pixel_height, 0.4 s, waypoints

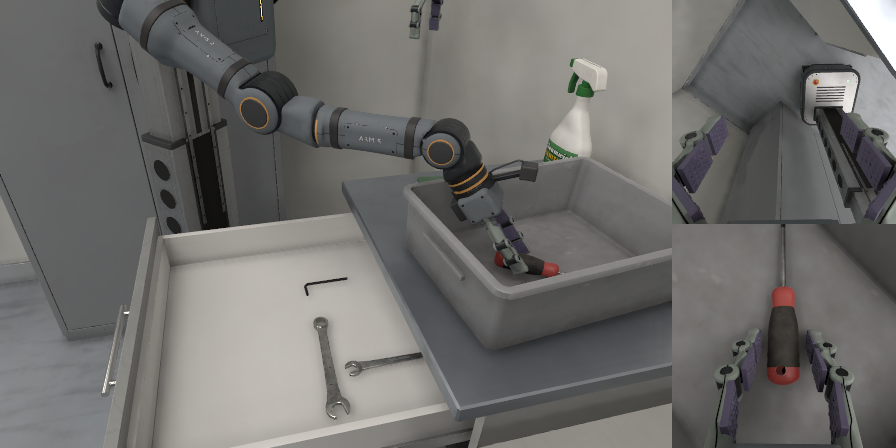R 307 476 636, 58 78 -24, -38 0 -93, 45. L 214 237 1202, 0 100 0, -53 0 -85, 106. Camera 650, 0 55 84, 100 0 0

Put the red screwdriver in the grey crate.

R505208256500500500506 L423033413500500500500
